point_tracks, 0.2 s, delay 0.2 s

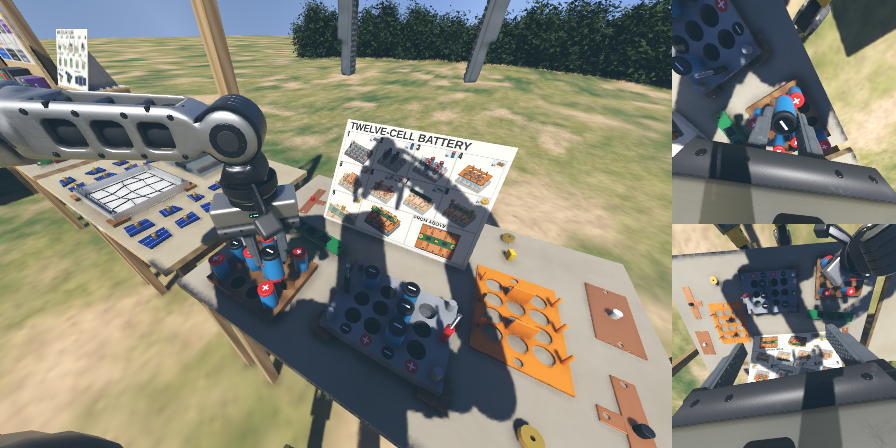R 70 -159 222, 0 76 65, -93 -24 27, 110. L -112 53 385, 0 75 66, -97 16 -19, 32. Base. Head 12 41. Camera 459, 0 -76 -65
0: (444.7, -166.9, 0.144)
1: (478.4, 65.3, 0.204)
2: (343.9, 59.9, 0.240)
10: (253.3, 195.8, 0.306)
11: (254.3, 256.8, 0.380)
12: (285.1, 251.2, 0.390)
base: (0.000, 0.000, 0.000)
head: (0.207, 0.712)

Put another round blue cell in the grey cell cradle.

0: (445.3, -167.2, 0.144)
1: (478.7, 65.3, 0.204)
2: (344.1, 59.8, 0.239)
10: (294.5, 232.0, 0.256)
11: (290.3, 293.9, 0.330)
12: (317.4, 287.9, 0.338)
